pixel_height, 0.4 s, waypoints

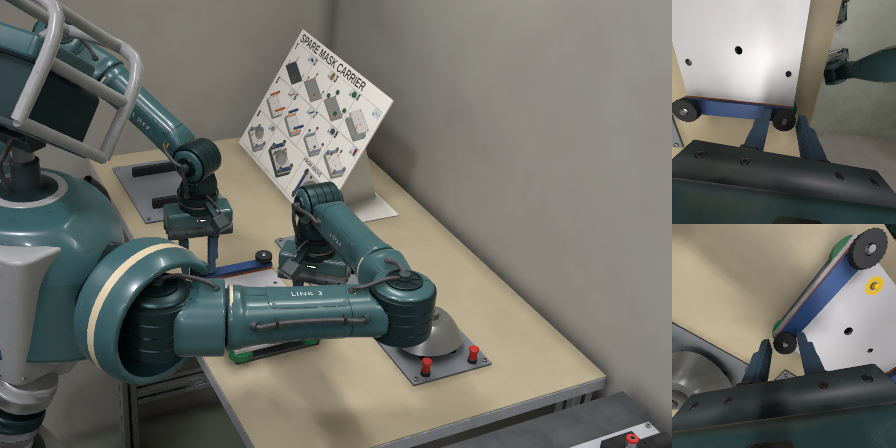R 21 944 1320, 0 100 0, -98 0 22, 36. L -181 944 1443, 0 100 0, -94 0 -33, 36. Base. Camera 1002, 3 50 86, 100 -6 0

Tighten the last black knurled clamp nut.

R311312058500452499500 L197265057500453500500 B500500500
